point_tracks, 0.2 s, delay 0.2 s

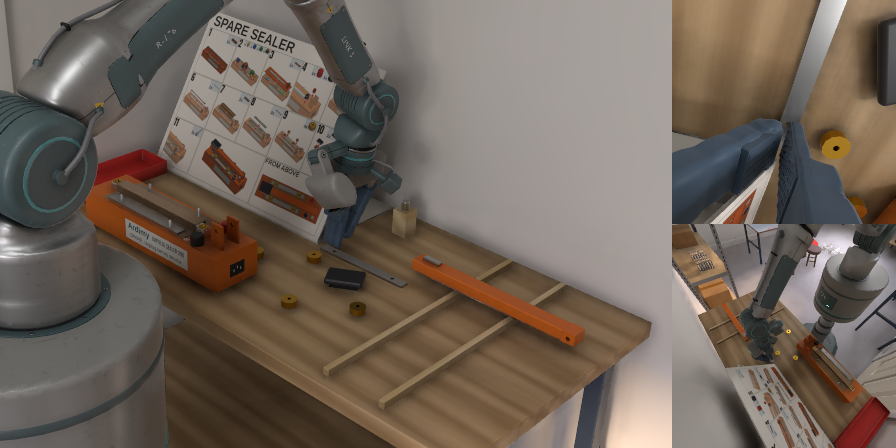R -1 19 1804, -19 84 52, -66 28 -69, 4. Base. Camera 895, 4 -88 -47
0: (348.9, 170.8, 1.742)
1: (339.5, 232.7, 1.813)
2: (329.5, 237.1, 1.796)
base: (0.000, 0.000, 0.000)

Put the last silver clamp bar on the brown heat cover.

0: (348.6, 178.9, 1.748)
1: (339.8, 240.0, 1.820)
2: (328.7, 244.9, 1.801)
